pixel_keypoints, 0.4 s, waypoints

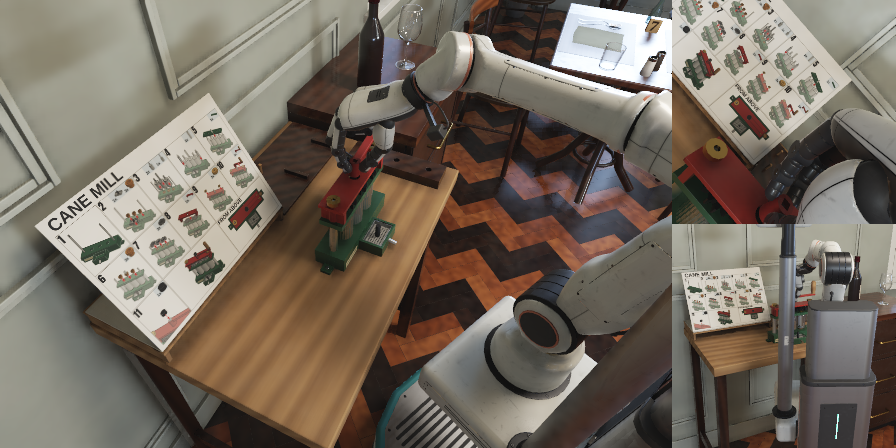R 42 -125 918, -9 57 82, -97 -23 5, 11, tips 21 51 176, 34 82 177, 8 84 177, -14 61 79, -31 59 72. Camera 792, 0 -69 -73

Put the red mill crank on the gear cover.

R527342500524410501515406501t499524491i497487495m500489495r499500500l501499501
